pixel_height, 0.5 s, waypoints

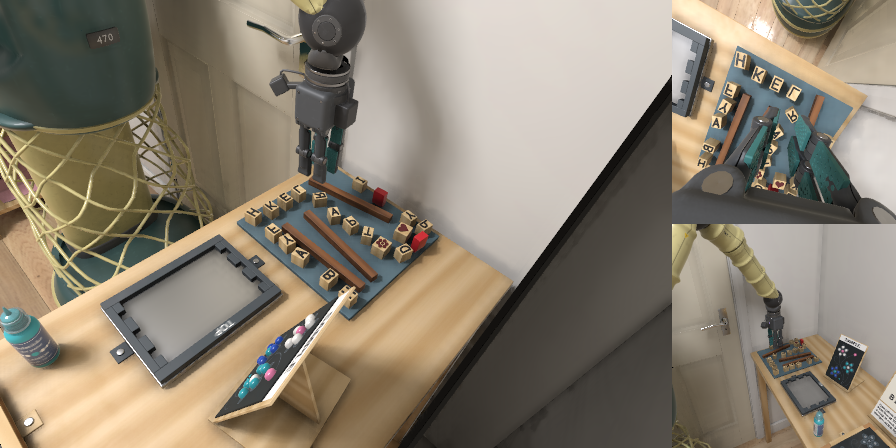R 13 422 552, -1 100 0, 54 1 84, 23. Camera 536, 7 71 70, 99 -10 0

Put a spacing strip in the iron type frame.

R332175052500497499500
